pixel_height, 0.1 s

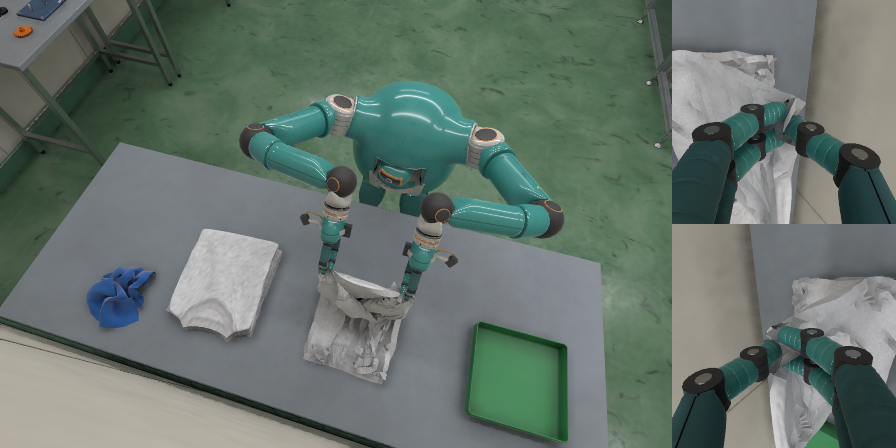R -20 899 358, -16 82 -56, 23 58 78, 0, tips 0 -10 146, 12 3 147, -12 5 147. L 186 900 290, -17 82 -55, -24 -57 -78, 0, tips 0 7 146, 12 -6 148, -12 -4 147. Base. Camera 1218, 1 88 47, 100 -1 0

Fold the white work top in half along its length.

R328254328500501500500t500522488i500483491m500483492 L411280329500499499500t500476486i500520489m500518491 B500500500
